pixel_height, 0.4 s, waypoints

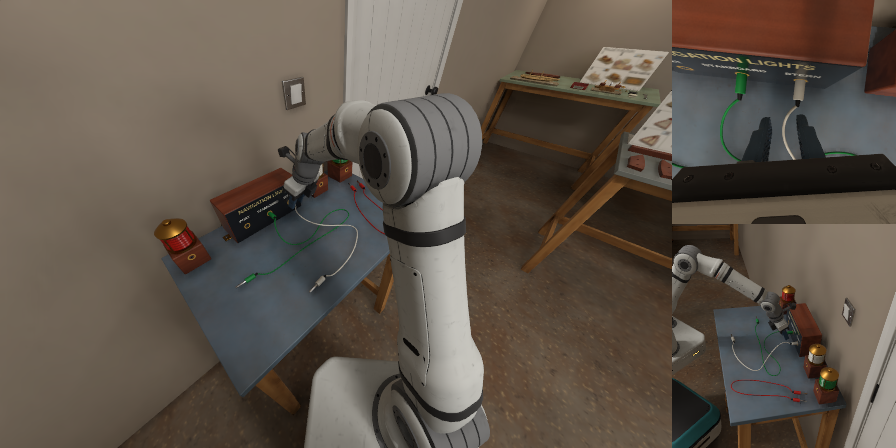R -132 467 575, -32 92 21, 55 0 84, 29. Base. Camera 564, 0 70 71, 100 0 0

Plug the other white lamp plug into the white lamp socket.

R301215100500447500500 B500500500
